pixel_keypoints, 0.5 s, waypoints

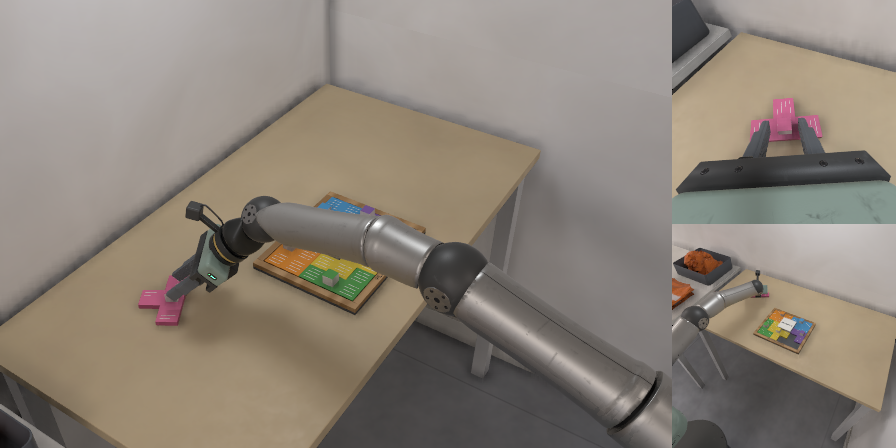R -282 106 1327, -74 51 45, 3 -63 78, 40. Base. Camera 965, -1 -78 -63

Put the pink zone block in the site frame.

R383549508336615508342580508 B500500500
